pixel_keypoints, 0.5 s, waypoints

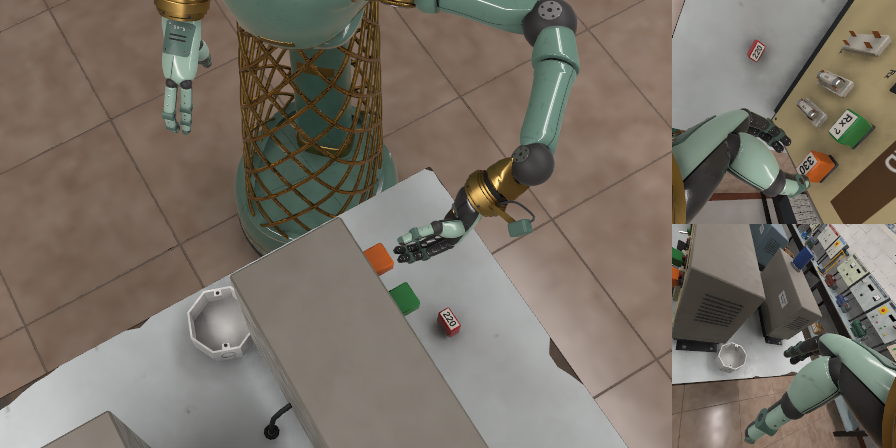R -180 -166 1183, 2 40 92, -26 89 -38, 81, tips 13 -10 103, 18 89 104, 3 90 105. L 93 31 1253, -93 33 -13, -2 -40 -92, 40, tips 13 -13 105, 18 -65 105, 4 -66 105. Camera 2152, -2 -40 -92

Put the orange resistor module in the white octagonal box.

R342223500371256500346355500 L644491499565523500563546497t500499500i500500500m500500500
